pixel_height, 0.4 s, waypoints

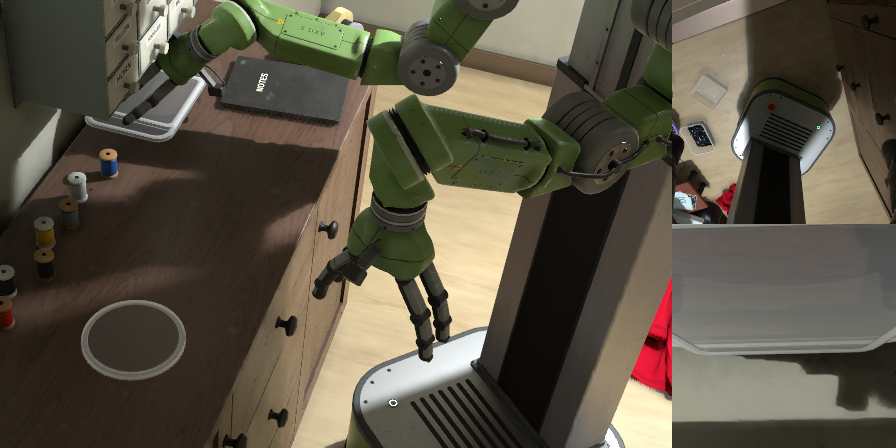R -238 1143 1583, -69 70 19, -26 0 -96, 126, tips 18 -87 138, 18 86 139, -18 80 143, -18 -82 142. L 137 938 888, 0 100 0, -81 0 58, 126, tips 18 74 147, 18 -74 147, -18 -74 147, -18 74 147. Camera 1170, 6 67 74, 100 -9 0

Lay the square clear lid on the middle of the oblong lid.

R139083028500500500499t500499499i500501499m500501499r500499499 L380310232i500500500m500500500
